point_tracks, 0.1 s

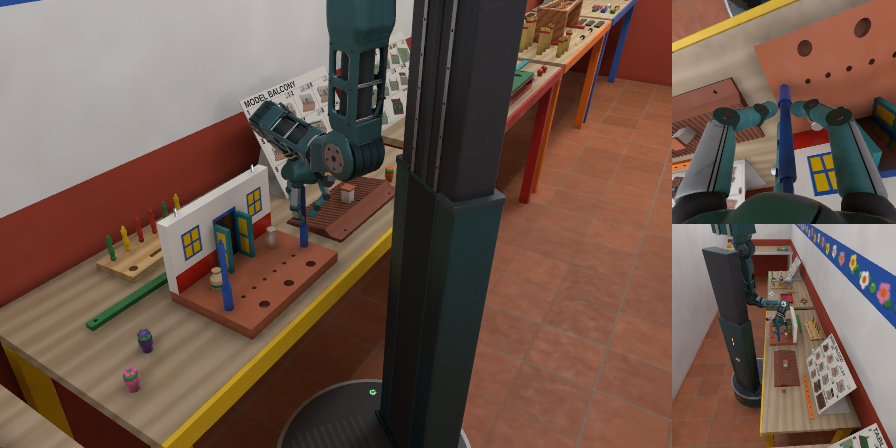R -75 -26 1281, -2 85 53, -98 8 -16, 20, tips 0 -18 152, 16 9 152, -16 9 153. Base. Camera 774, 0 -85 -53
0: (302.2, 165.3, 1.218)
1: (311.4, 211.3, 1.284)
2: (294.4, 212.5, 1.278)
3: (0.000, -0.018, 0.152)
4: (0.016, 0.009, 0.152)
5: (-0.016, 0.009, 0.153)
base: (0.000, 0.000, 0.000)

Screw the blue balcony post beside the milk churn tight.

0: (301.7, 165.5, 1.217)
1: (310.8, 211.2, 1.284)
2: (294.0, 213.0, 1.276)
5: (-0.015, 0.009, 0.153)
